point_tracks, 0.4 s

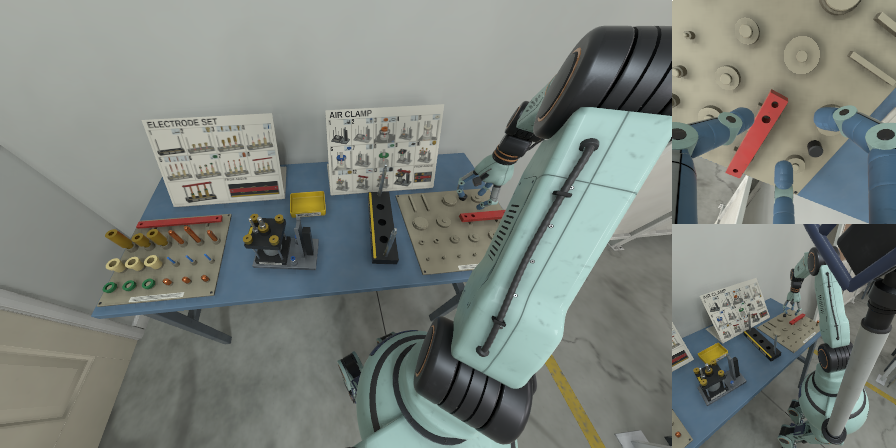R 445 -87 718, -1 59 81, -10 -80 59, 58, tips 0 -37 146, 32 19 147, -32 18 147. Base. Head -24 54. Camera 1520, 0 -58 -81
0: (495.9, 166.2, 0.621)
1: (479.7, 205.2, 0.695)
2: (468.4, 187.3, 0.740)
3: (0.000, -0.037, 0.146)
4: (0.032, 0.019, 0.147)
5: (-0.032, 0.018, 0.147)
base: (0.000, 0.000, 0.000)
head: (-0.419, 0.948)

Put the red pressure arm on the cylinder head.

0: (512.5, 172.4, 0.648)
1: (495.4, 209.1, 0.722)
2: (483.6, 191.7, 0.767)
